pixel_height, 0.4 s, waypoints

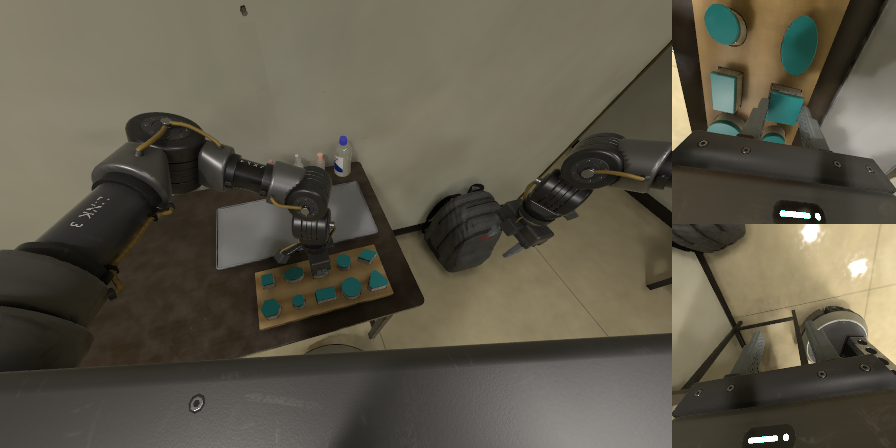R 449 576 324, 0 100 0, 28 0 -96, 58. L -50 627 284, 0 100 0, -28 0 96, 42. Base. Camera 687, 0 83 56, 100 0 0

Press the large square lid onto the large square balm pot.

R499242112500501499500 L318266043500500500490 B500500499
